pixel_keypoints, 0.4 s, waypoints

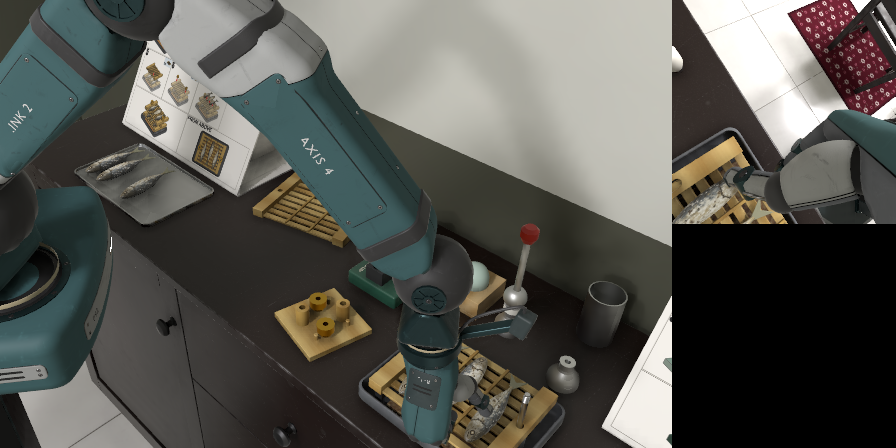R 131 221 787, 33 32 89, -36 91 -20, 1, tips 54 29 120, 20 49 121, 5 40 64. Base. Camera 1597, 1 -80 -60

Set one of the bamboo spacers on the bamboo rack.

R582754506602739512595789506t465494505i497522504m501502508 B500500501
